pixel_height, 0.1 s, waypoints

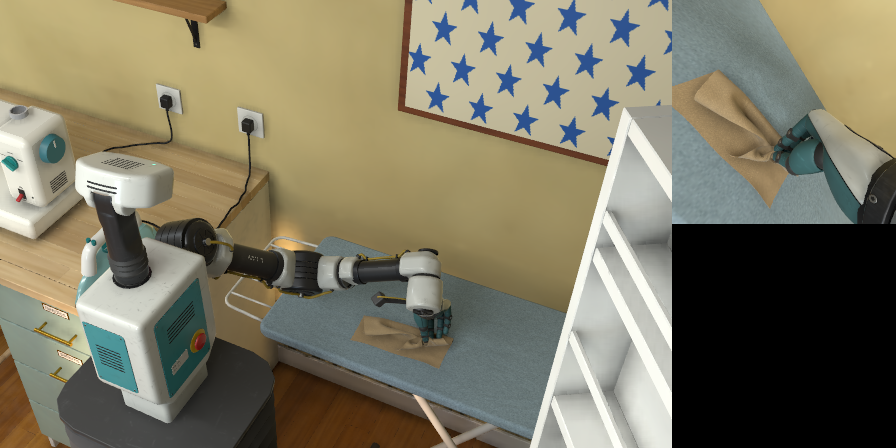R 221 1440 1280, 12 98 -14, 18 12 98, 0, tips 18 40 125, 21 51 126, 6 45 124, -13 47 121, -28 49 109. Camera 1490, 0 65 76, 100 -1 0

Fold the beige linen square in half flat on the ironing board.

R426336049496496499500t502536481i497477489m499493496r500500500l500499500
